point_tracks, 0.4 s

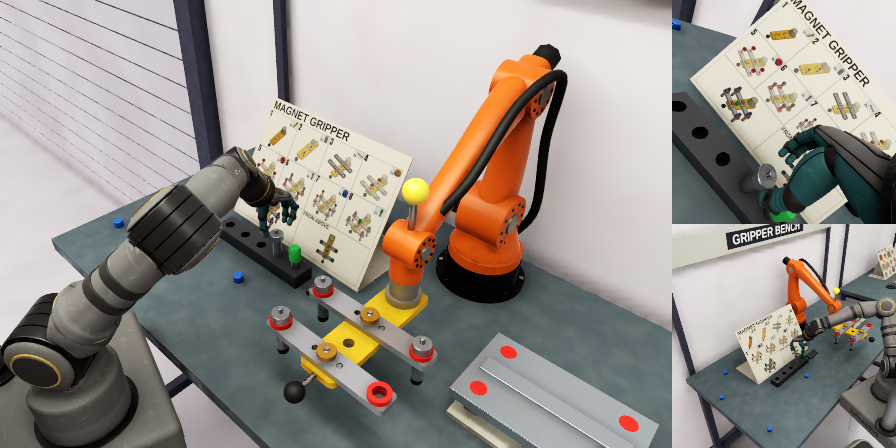R -124 3 1112, -2 80 59, 63 -45 63, 46, tips 13 10 104, 18 69 105, 3 68 105. Base. Camera 782, 1 -80 -60
0: (272.5, 175.2, 1.041)
1: (264.3, 231.7, 1.091)
2: (286.3, 217.4, 1.133)
3: (0.013, 0.010, 0.104)
4: (0.018, 0.069, 0.105)
5: (0.003, 0.068, 0.105)
base: (0.000, 0.000, 0.000)

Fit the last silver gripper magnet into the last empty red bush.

0: (272.8, 176.2, 1.043)
1: (264.5, 232.6, 1.093)
2: (286.6, 218.2, 1.135)
